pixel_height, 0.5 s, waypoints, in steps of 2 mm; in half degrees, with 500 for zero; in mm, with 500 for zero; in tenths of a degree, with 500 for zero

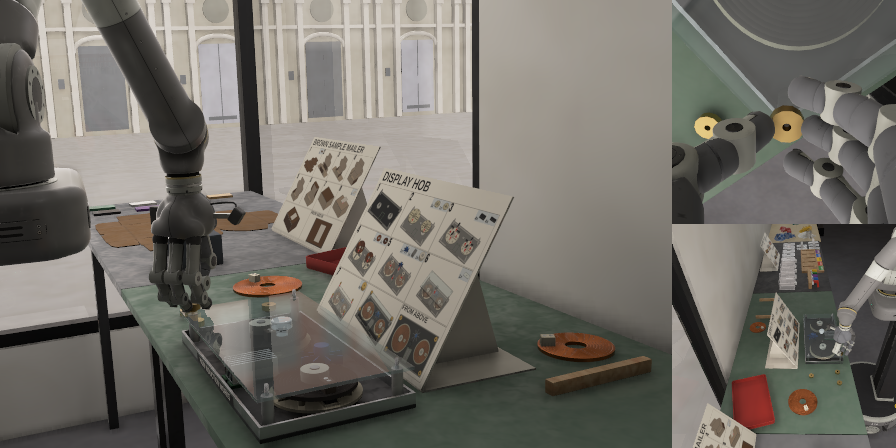R -256 355 1252, 0 100 0, -31 0 -95, 19, tips 0 -19 175, 30 11 175, 0 23 178, -30 11 175. Base. Camera 1292, -1 19 98, 100 4 0

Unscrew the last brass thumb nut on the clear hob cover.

R190295468500371500484t500510497i500501501m500488497r500501501 B500500500
